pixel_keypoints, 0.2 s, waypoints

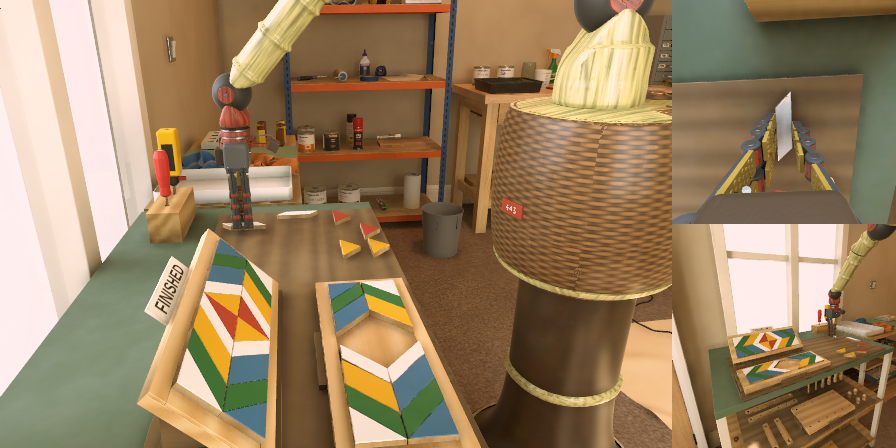R -211 -14 1147, 2 93 36, -9 -36 93, 20. Base. Camera 445, -1 -93 -37

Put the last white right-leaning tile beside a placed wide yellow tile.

R405399485408481489410474483 B500500500
